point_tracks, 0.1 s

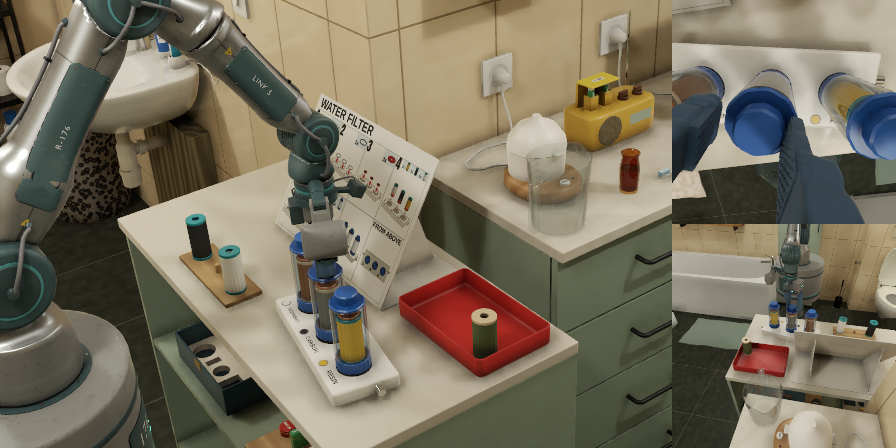R -18 74 1630, 10 86 50, 12 49 -86, 48. Base. Camera 1838, -10 -86 -50
0: (316.0, 204.8, 1.570)
1: (321.9, 256.8, 1.660)
2: (326.2, 278.3, 1.601)
base: (0.000, 0.000, 0.000)

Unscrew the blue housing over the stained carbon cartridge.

0: (309.4, 205.0, 1.571)
1: (325.7, 257.0, 1.657)
2: (309.3, 278.5, 1.605)
